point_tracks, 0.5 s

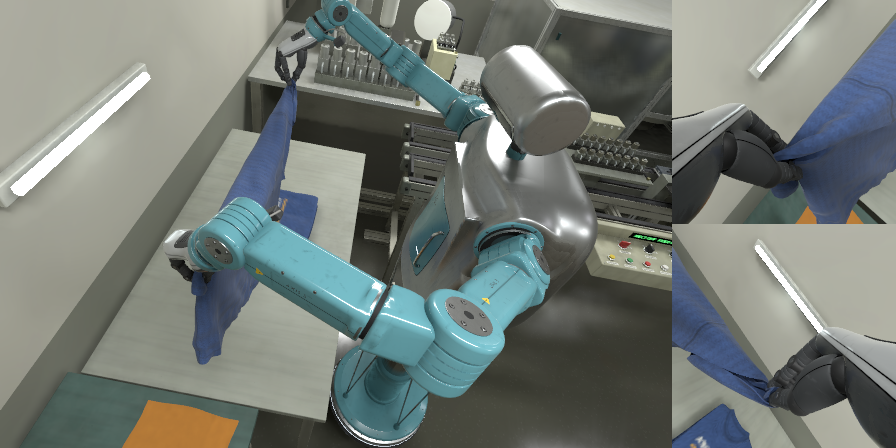R -130 -404 1042, -17 67 72, -97 2 -25, 0, tips 12 37 125, 22 48 125, 5 51 124. L -230 85 626, -11 63 77, 91 37 -18, 0, tips 16 -37 126, 22 -52 126, 5 -45 125. Base. Camera 1219, 13 -67 -73
0: (292.4, 34.9, 0.956)
1: (292.2, 79.5, 1.045)
2: (285.1, 78.9, 1.040)
3: (0.012, 0.037, 0.125)
4: (0.022, 0.048, 0.125)
5: (0.005, 0.051, 0.124)
10: (184.4, 229.3, 0.534)
11: (203.7, 275.8, 0.624)
12: (193.7, 271.1, 0.628)
13: (0.016, -0.037, 0.126)
14: (0.022, -0.052, 0.126)
15: (0.005, -0.045, 0.125)
base: (0.000, 0.000, 0.000)

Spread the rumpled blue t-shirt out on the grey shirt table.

0: (308.5, 21.0, 0.888)
1: (298.8, 68.9, 0.973)
2: (291.4, 66.8, 0.966)
3: (0.019, 0.068, 0.110)
4: (0.018, 0.029, 0.115)
5: (0.005, 0.043, 0.120)
10: (197.4, 277.4, 0.594)
11: (219.5, 300.1, 0.699)
12: (210.1, 296.1, 0.702)
13: (0.019, -0.070, 0.110)
14: (0.018, -0.030, 0.116)
15: (0.005, -0.037, 0.120)
